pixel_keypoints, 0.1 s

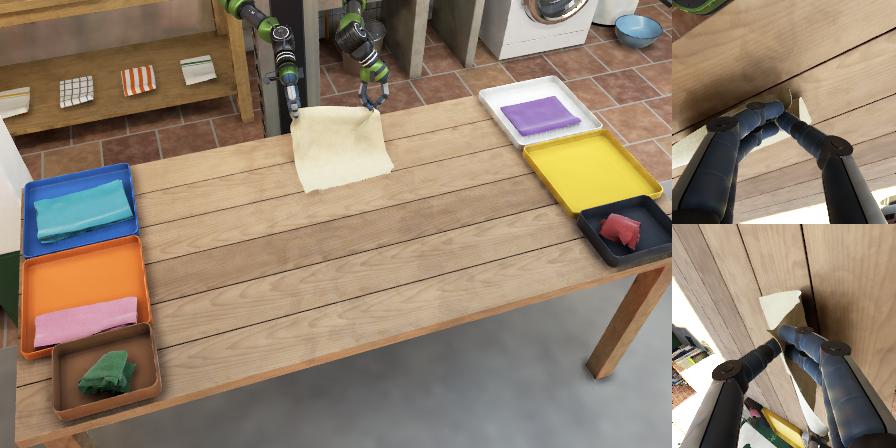R -128 -351 1970, 17 96 24, -6 -23 97, 0, tips 0 -6 146, 12 3 147, -12 6 148. L 125 -384 2020, 5 77 64, 97 11 -21, 0, tips 0 2 145, 12 -9 147, -12 -11 146. Base. Camera 1393, 0 -67 -74

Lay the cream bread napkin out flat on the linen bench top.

R451278513458335511458334511t500512495i500491496m500490495 L535273511538324511532323511t500494497i500507498m500503499 B500500500
